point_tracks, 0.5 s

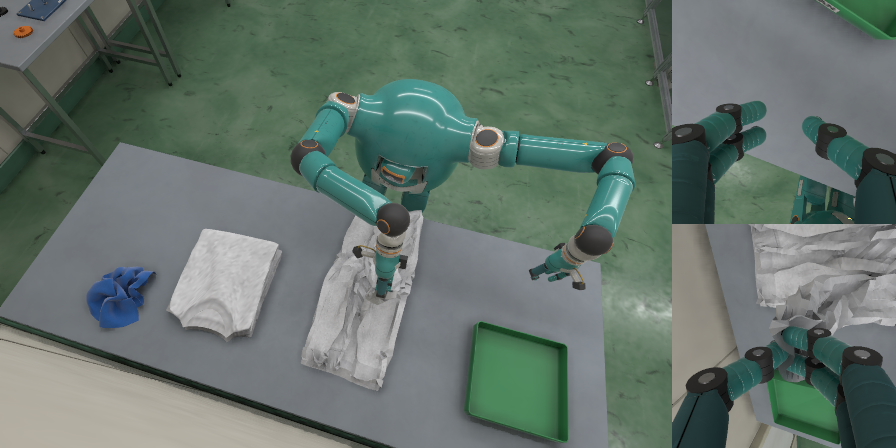R 117 171 951, -2 77 64, 27 -61 74, 0, tips 0 -4 143, 12 7 146, -12 6 146. L 595 148 1079, -1 47 88, -99 12 -8, 28, tips 0 23 146, 12 -22 147, -12 -22 147. Base. Camera 1218, 1 -47 -88
0: (386.3, 256.8, 0.874)
1: (380.7, 293.6, 0.943)
2: (382.1, 287.7, 0.958)
3: (0.000, -0.004, 0.143)
4: (0.012, 0.007, 0.146)
5: (-0.012, 0.006, 0.146)
10: (565.5, 258.4, 0.973)
11: (534.5, 275.7, 1.077)
12: (550.3, 273.5, 1.081)
13: (0.000, 0.023, 0.146)
14: (0.012, -0.022, 0.147)
15: (-0.012, -0.022, 0.147)
base: (0.000, 0.000, 0.000)

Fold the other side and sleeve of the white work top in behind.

0: (374.4, 289.2, 0.923)
1: (370.6, 323.2, 0.989)
2: (372.2, 317.3, 1.004)
3: (0.000, 0.005, 0.139)
4: (0.012, -0.003, 0.142)
5: (-0.012, -0.003, 0.141)
10: (565.5, 258.4, 0.973)
11: (534.4, 275.8, 1.077)
12: (550.3, 273.6, 1.081)
13: (0.000, 0.024, 0.146)
